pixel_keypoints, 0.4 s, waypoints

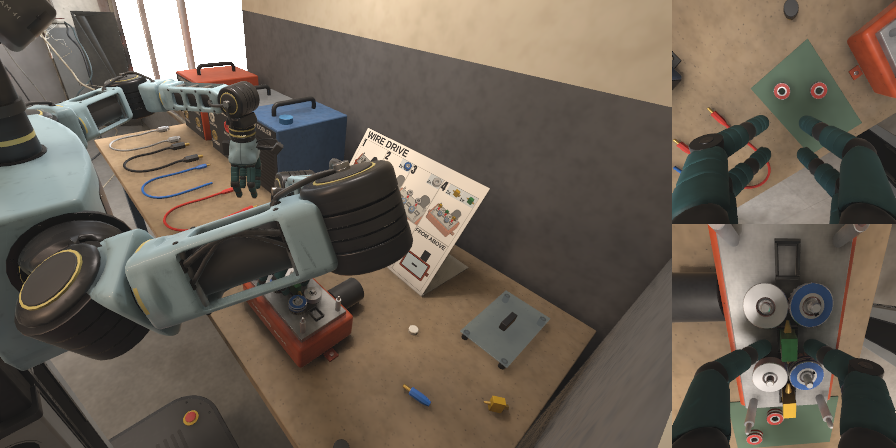R -95 119 746, -11 82 56, -76 29 -58, 30, tips 19 -20 131, 19 27 131, -19 66 131, -19 -66 131. L -222 -91 881, -6 81 59, 1 59 -81, 28, tips 19 22 131, 19 -22 131, -19 -21 131, -19 22 131. Base. Camera 1456, 6 -81 -58

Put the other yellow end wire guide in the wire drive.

R457461426466532436442545428t500500500i500500500m500500500r500500500 L407379500410453496414437503t500500500i500499500m500500499r500499500 B500500500
